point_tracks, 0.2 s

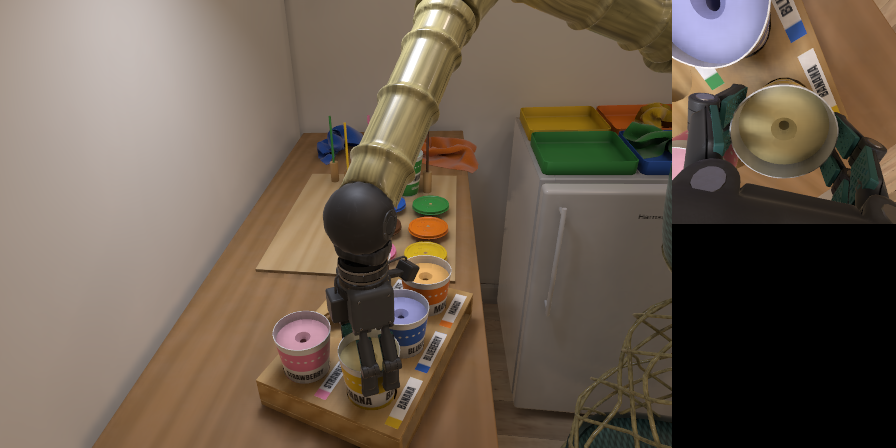R 47 193 710, 8 87 49, 26 46 -85, 83. Camera 1438, -8 -87 -49
0: (363.6, 291.4, 0.651)
1: (357.2, 335.4, 0.754)
2: (380.6, 385.7, 0.666)

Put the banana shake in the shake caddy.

0: (363.8, 292.2, 0.651)
1: (357.8, 336.8, 0.753)
2: (380.4, 385.3, 0.668)
